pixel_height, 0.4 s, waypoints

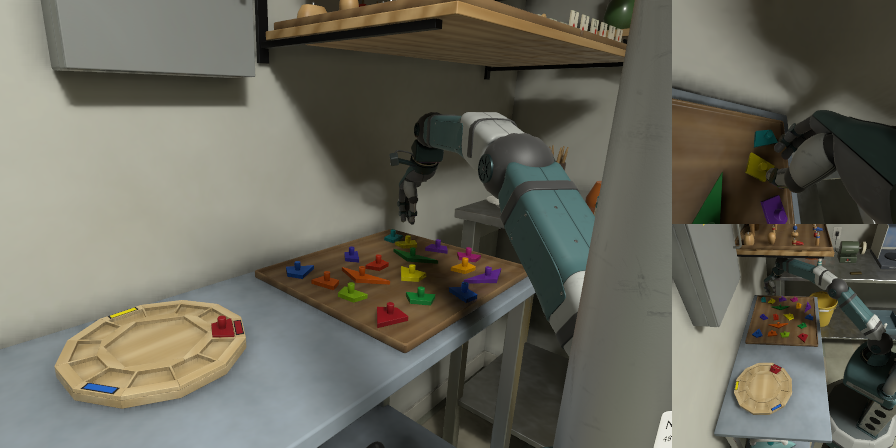R 186 287 1053, 2 99 -14, -13 14 98, 25, tips 15 27 124, 24 67 125, 7 66 125. Base. Camera 367, 0 28 96, 100 -1 0

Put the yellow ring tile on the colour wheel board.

R408235033500500500500t500500500i500500500m500500500 B500500500
